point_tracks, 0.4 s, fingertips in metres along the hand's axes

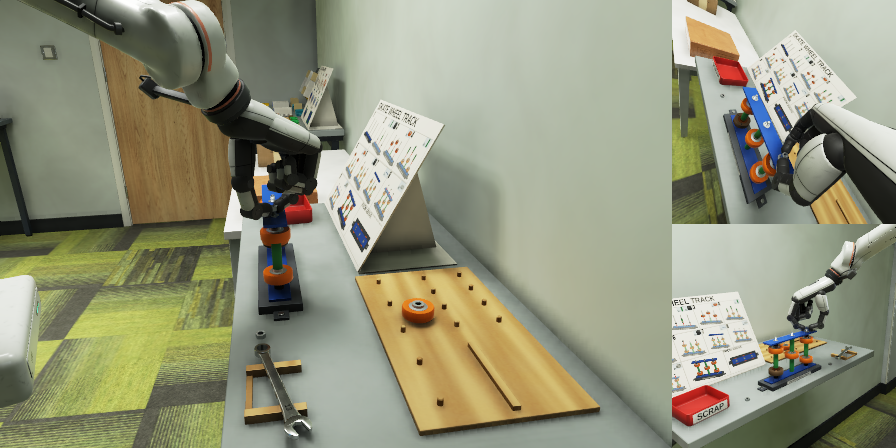R -94 -13 743, 4 92 38, 65 -32 69, 0, tips 24 51 154, 26 81 157, 9 64 91, -14 60 82, -31 58 74. Base. Camera 1192, -2 -94 -35
0: (267.1, 138.6, 0.697)
1: (269.7, 216.9, 0.736)
2: (279.3, 212.9, 0.750)
3 thumb: (0.024, 0.051, 0.154)
4 index: (0.026, 0.081, 0.157)
5 middle: (0.009, 0.064, 0.091)
6 ring: (-0.014, 0.060, 0.082)
7 little: (-0.031, 0.058, 0.074)
base: (0.000, 0.000, 0.000)

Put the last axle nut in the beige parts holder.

0: (266.1, 130.3, 0.693)
1: (268.9, 209.5, 0.732)
2: (278.6, 205.6, 0.746)
3 thumb: (0.025, 0.053, 0.153)
4 index: (0.026, 0.077, 0.155)
6 ring: (-0.014, 0.061, 0.081)
7 little: (-0.030, 0.058, 0.074)
